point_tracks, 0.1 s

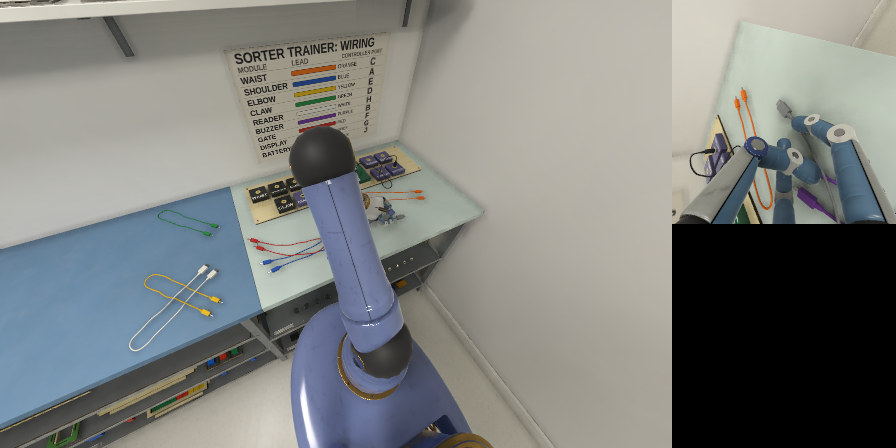R 196 -39 818, 73 18 66, -58 67 45, 28, tips 0 28 103, 16 9 147, -17 10 146. Base. Camera 654, 0 -64 -77
0: (368.0, 204.4, 0.738)
1: (393.3, 207.6, 0.807)
2: (384.1, 216.7, 0.828)
3: (0.000, 0.028, 0.103)
4: (0.016, 0.009, 0.147)
5: (-0.017, 0.010, 0.146)
base: (0.000, 0.000, 0.000)

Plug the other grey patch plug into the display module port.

0: (370.4, 204.2, 0.745)
1: (395.4, 207.4, 0.813)
2: (386.3, 216.4, 0.835)
4: (0.017, 0.009, 0.147)
5: (-0.016, 0.009, 0.146)
